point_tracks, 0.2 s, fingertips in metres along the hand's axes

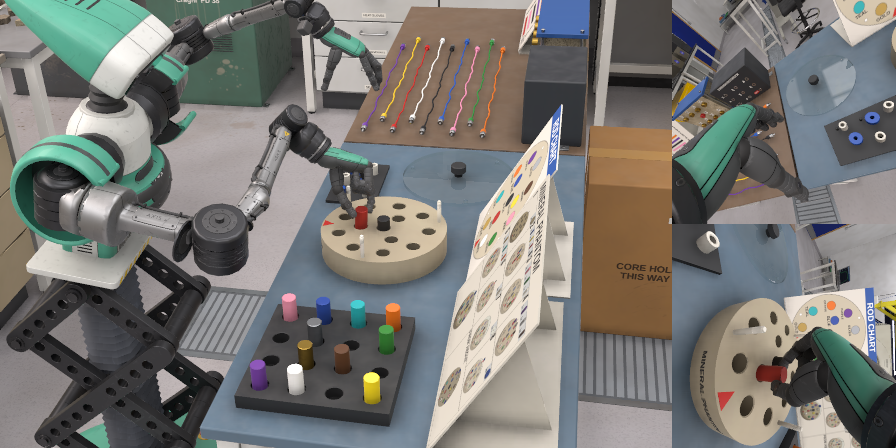R 50 -30 1895, 26 96 3, 91 -26 31, 11, tips 15 28 124, 15 63 125, 7 45 63, -10 43 56, -22 42 51. L 33 -315 2179, 5 86 52, -100 1 9, 96, tips 15 12 123, 21 -106 124, 4 -106 125, -13 -107 122, -28 -104 102. Base. Camera 1039, -5 -85 -52
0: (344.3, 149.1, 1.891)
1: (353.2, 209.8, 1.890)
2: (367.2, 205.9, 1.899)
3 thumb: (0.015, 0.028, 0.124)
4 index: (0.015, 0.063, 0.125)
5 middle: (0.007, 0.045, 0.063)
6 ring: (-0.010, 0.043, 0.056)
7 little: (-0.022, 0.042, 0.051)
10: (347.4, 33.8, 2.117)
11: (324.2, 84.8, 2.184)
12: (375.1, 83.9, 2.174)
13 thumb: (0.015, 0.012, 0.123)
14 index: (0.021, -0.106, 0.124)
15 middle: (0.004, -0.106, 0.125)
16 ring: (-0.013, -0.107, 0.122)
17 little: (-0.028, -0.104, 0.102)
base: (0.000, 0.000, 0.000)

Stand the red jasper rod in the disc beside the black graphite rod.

0: (344.7, 155.6, 1.899)
1: (356.0, 215.3, 1.899)
2: (365.1, 212.8, 1.905)
3 thumb: (0.015, 0.031, 0.123)
4 index: (0.015, 0.060, 0.124)
5 middle: (0.006, 0.045, 0.063)
6 ring: (-0.010, 0.043, 0.055)
7 little: (-0.022, 0.042, 0.052)
10: (347.4, 33.8, 2.117)
11: (324.3, 84.8, 2.184)
12: (375.2, 83.9, 2.174)
